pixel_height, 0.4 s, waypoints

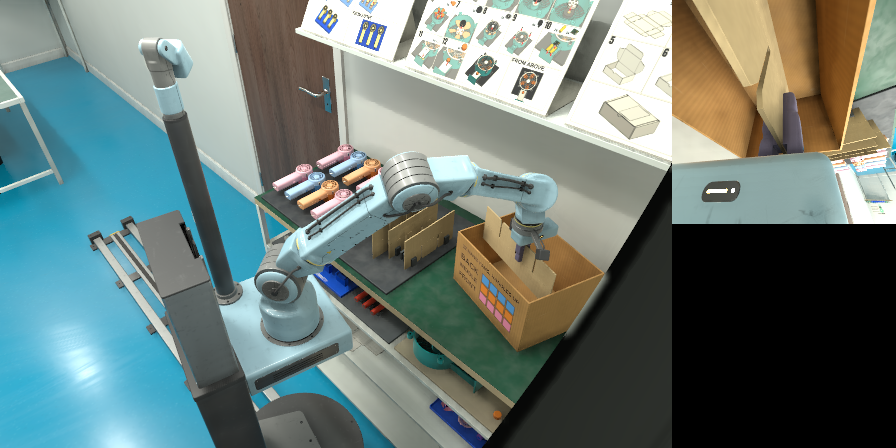R 395 891 941, 0 100 0, -95 0 -33, 2. Base. Camera 1085, -4 63 78, 100 7 0

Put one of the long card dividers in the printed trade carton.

R516275125500493500498 B500500500
